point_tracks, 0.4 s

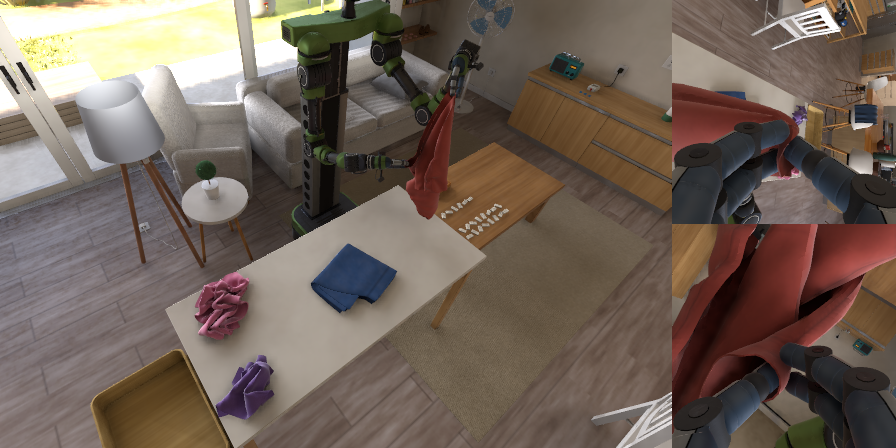R 306 -268 1584, 93 -2 36, -36 -9 93, 0, tips 0 -6 148, 12 6 149, -12 7 148. L 446 -497 1354, -26 96 -11, -44 -22 -87, 0, tips 0 7 146, 12 -5 146, -12 -5 148. Base. Camera 2140, 5 -66 -75
0: (379.8, 161.6, 1.541)
1: (405.0, 162.6, 1.574)
2: (402.6, 163.0, 1.593)
3: (0.000, -0.006, 0.148)
4: (0.012, 0.006, 0.149)
5: (-0.012, 0.007, 0.148)
10: (459.2, 63.5, 1.368)
11: (451.9, 90.8, 1.346)
12: (452.7, 93.6, 1.363)
13: (0.000, 0.007, 0.146)
14: (0.012, -0.005, 0.146)
15: (-0.012, -0.005, 0.148)
base: (0.000, 0.000, 0.000)

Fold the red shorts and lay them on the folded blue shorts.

0: (378.9, 158.8, 1.524)
1: (404.1, 161.4, 1.560)
2: (401.6, 162.2, 1.579)
3: (0.000, 0.030, 0.122)
4: (0.012, -0.022, 0.131)
5: (-0.012, -0.021, 0.131)
10: (459.4, 64.5, 1.377)
11: (452.4, 91.8, 1.355)
12: (453.2, 94.6, 1.373)
13: (0.000, -0.026, 0.123)
14: (0.012, 0.021, 0.131)
15: (-0.012, 0.024, 0.131)
